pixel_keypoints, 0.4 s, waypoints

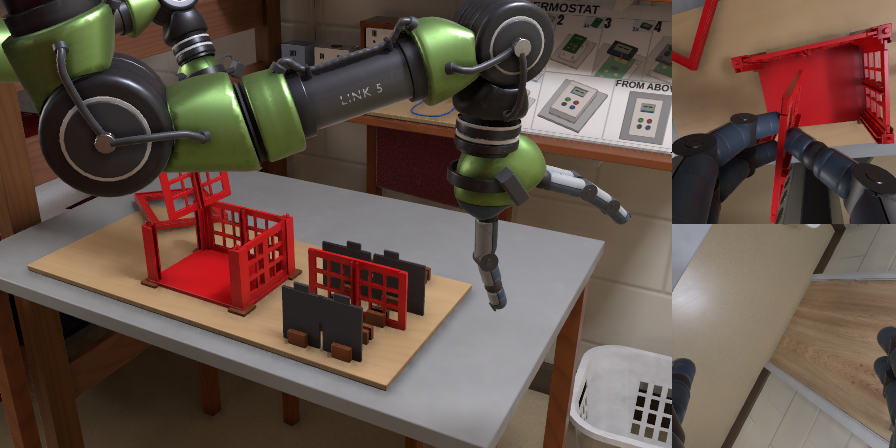R 223 29 768, 60 67 44, 78 -62 -10, 126, tips 0 -75 146, 12 74 147, -12 74 147. L -211 -123 1196, -6 82 57, 68 45 -58, 0, tips 0 7 144, 12 -8 146, -12 -9 146. Base. Camera 626, -1 -91 -41

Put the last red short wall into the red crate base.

R656419500i500500500m500500500 L339283544344386542335380538t500478487i500519490m500520490 B500500500
